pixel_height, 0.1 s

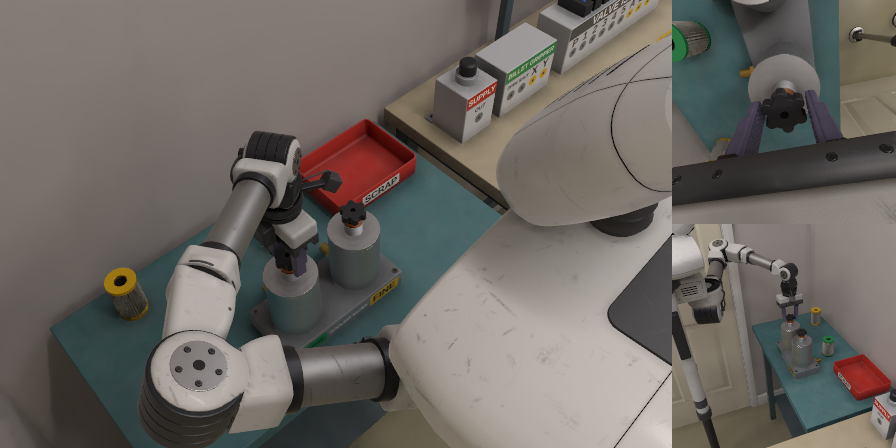R -112 889 651, 0 100 0, 66 0 -75, 46. Base. Camera 1091, -3 78 63, 100 4 0

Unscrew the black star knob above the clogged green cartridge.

R287256203500500500508
